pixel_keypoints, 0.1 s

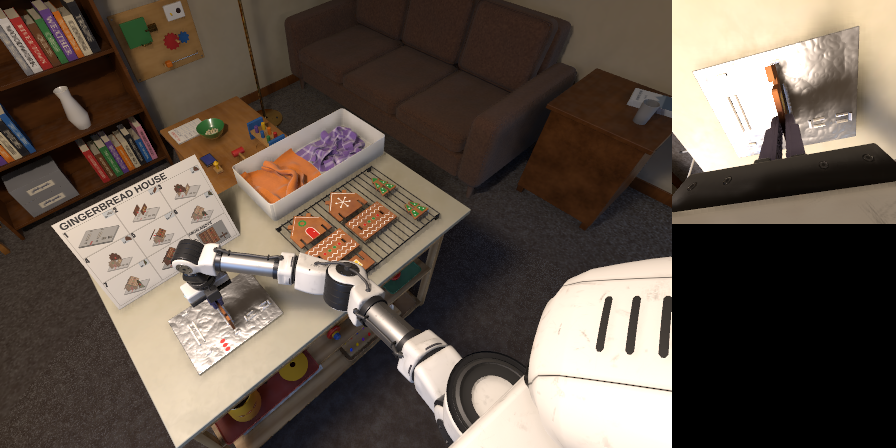R -326 215 1041, 4 63 77, 77 -51 38, 7. Base. Camera 1816, -4 -63 -77

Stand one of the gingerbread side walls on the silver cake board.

R368582502376621501387610504 B500500500
